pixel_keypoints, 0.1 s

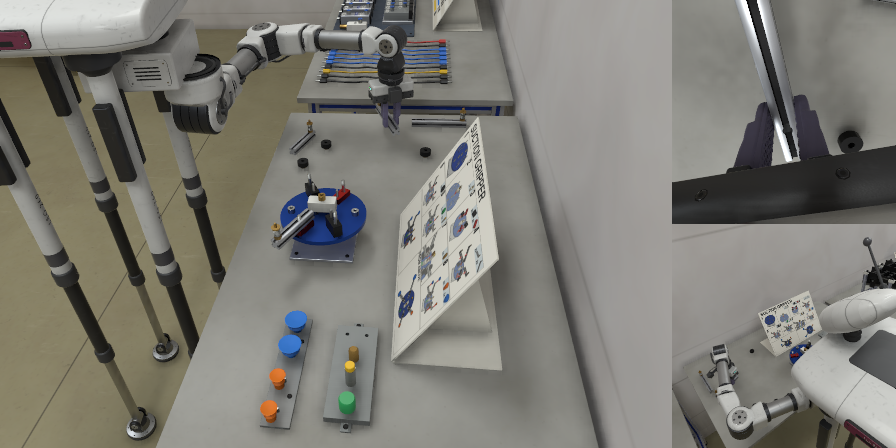R 150 -282 1513, 6 77 63, 97 -19 15, 20. Base. Camera 820, -5 -77 -63

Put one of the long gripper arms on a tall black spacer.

R548273470543337472551335470 B500500500
